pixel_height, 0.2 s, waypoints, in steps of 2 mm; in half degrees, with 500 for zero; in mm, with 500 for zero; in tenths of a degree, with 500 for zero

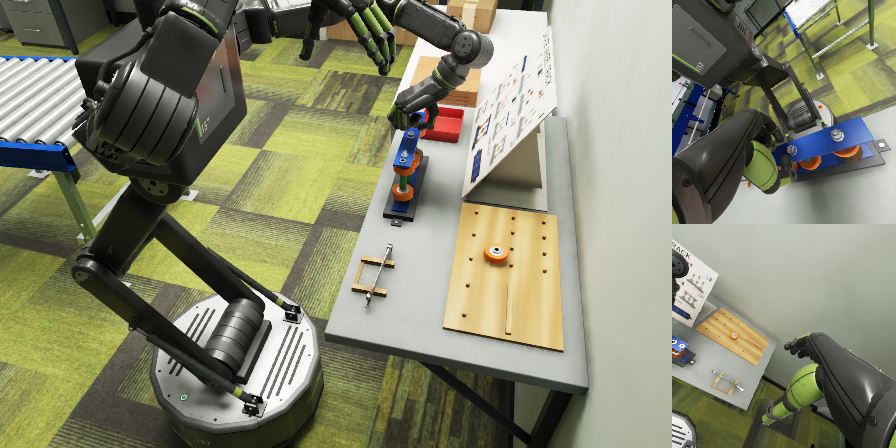R 3 317 708, 0 100 0, 96 0 -27, 96, tips 15 -12 123, 21 106 124, 4 106 125, -13 107 122, -28 104 102. L 149 639 1018, 0 100 0, 100 0 -6, 11, tips 17 -29 106, 17 -65 108, 6 -44 74, -10 -40 66, -22 -39 60. Base. Camera 1599, -2 67 75, 100 3 0

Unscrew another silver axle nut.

R344055641 L410134476501498500500t500500501i500500499m499500500r500500500l500500500 B500500500
